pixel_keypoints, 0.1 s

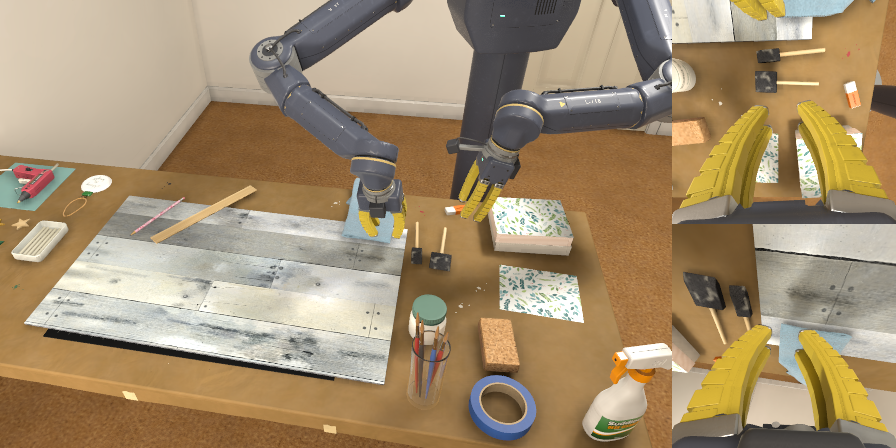R 117 12 1222, 17 58 80, -97 -6 25, 33. L 296 -35 1159, -24 72 65, 12 -65 75, 35. Camera 1607, -1 -76 -65

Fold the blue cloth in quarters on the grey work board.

R543459509559506509539505508 L655411500631465498633486502
